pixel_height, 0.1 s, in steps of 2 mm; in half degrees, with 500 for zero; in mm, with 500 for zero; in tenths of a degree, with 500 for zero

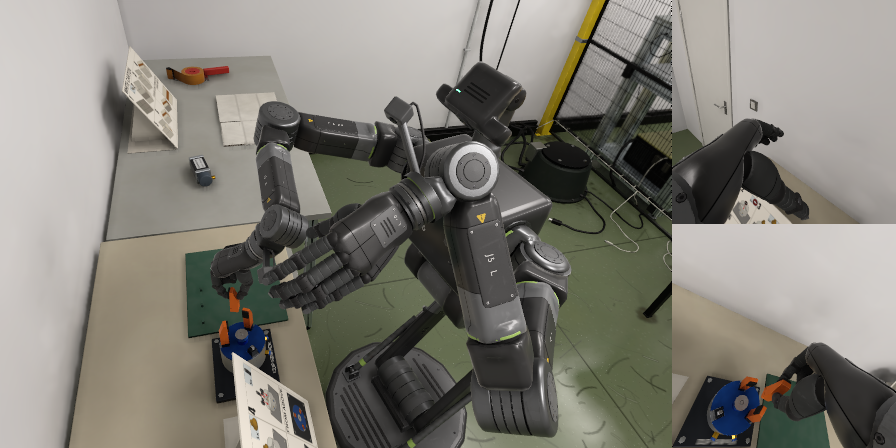R -166 768 603, -3 100 -1, -100 -3 4, 7, tips 15 31 124, 16 60 125, 7 45 62, -11 43 56, -22 42 51. L -20 399 377, -76 64 15, 35 20 92, 96, tips 15 12 123, 21 -106 124, 4 -106 125, -13 -107 122, -28 -104 102. Base. Camera 1818, 5 67 74, 100 -7 0

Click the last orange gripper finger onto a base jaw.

R239302524500534500493t501512497i502490497m500500500r500500500l501499501 L295254710
